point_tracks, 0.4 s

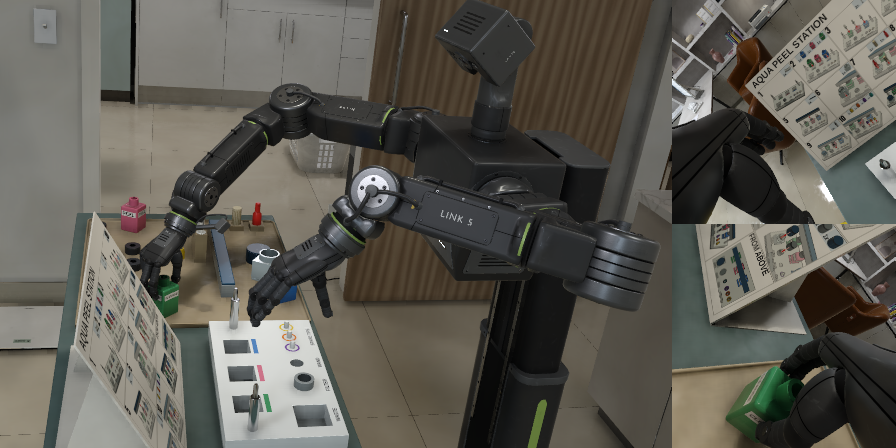R -335 126 1603, -11 91 39, -57 27 -78, 39, tips 12 12 104, 19 64 105, 5 64 105, -8 34 55, -18 33 49. L -60 117 1107, -11 91 39, 97 1 25, 81, tips 13 10 103, 18 -89 104, 3 -90 105, -11 -90 102, -24 -88 86. Base. Camera 836, 11 -91 -39
0: (163.7, 231.8, 1.556)
1: (173.0, 283.3, 1.627)
2: (150.5, 293.3, 1.580)
3: (0.012, 0.012, 0.104)
4: (0.019, 0.064, 0.105)
5: (0.005, 0.064, 0.105)
6: (-0.008, 0.034, 0.055)
7: (-0.018, 0.033, 0.049)
10: (298.4, 228.7, 1.060)
11: (326.9, 309.8, 1.119)
12: (252.9, 311.4, 1.094)
13: (0.013, 0.010, 0.103)
14: (0.018, -0.089, 0.104)
15: (0.003, -0.090, 0.105)
16: (-0.011, -0.090, 0.102)
17: (-0.024, -0.088, 0.086)
base: (0.000, 0.000, 0.000)

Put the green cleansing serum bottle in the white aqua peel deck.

0: (164.5, 222.2, 1.550)
1: (170.9, 275.6, 1.614)
2: (154.3, 282.8, 1.580)
3: (0.015, 0.043, 0.096)
4: (0.019, 0.048, 0.102)
5: (0.004, 0.049, 0.101)
6: (-0.008, 0.034, 0.051)
7: (-0.017, 0.033, 0.046)
10: (298.7, 228.6, 1.060)
11: (327.1, 309.8, 1.119)
12: (253.1, 311.3, 1.094)
